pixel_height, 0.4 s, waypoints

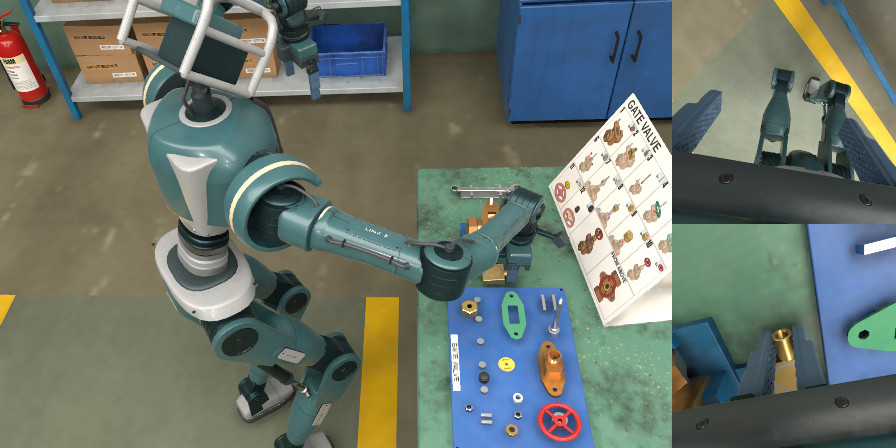R 275 1186 947, -4 100 0, -8 -1 -100, 17. L -165 909 1329, 0 100 0, 53 0 -85, 110. Base. Camera 1196, -7 72 69, 100 9 0

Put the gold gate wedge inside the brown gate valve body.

R509272007500500501514 L301081287 B500500500
